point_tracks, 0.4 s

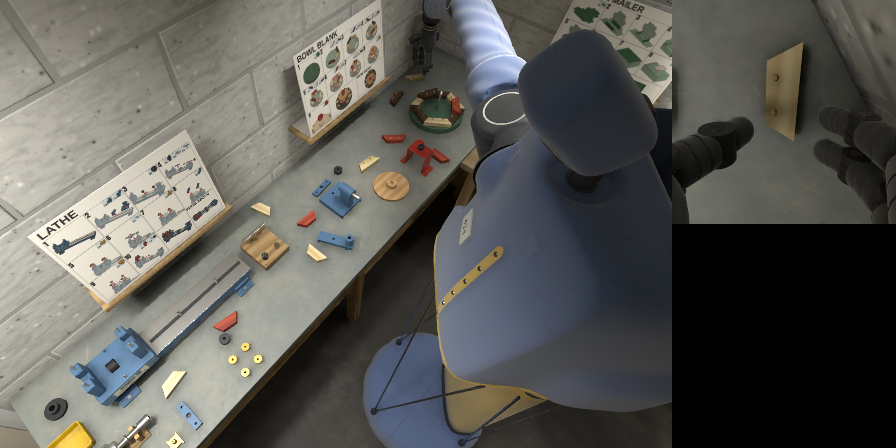R 388 -713 1857, 1 54 84, -23 -82 53, 50, tips 0 -36 176, 15 36 178, -15 36 178. Base. Camera 2106, 0 -54 -84
0: (425.8, 40.8, 1.756)
1: (423.6, 69.9, 1.839)
2: (418.4, 60.3, 1.875)
3: (0.000, -0.036, 0.176)
4: (0.015, 0.036, 0.178)
5: (-0.015, 0.036, 0.178)
base: (0.000, 0.000, 0.000)

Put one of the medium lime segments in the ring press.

0: (425.6, 43.8, 1.768)
1: (423.3, 72.5, 1.850)
2: (418.1, 63.0, 1.887)
3: (0.000, -0.037, 0.177)
4: (0.015, 0.035, 0.178)
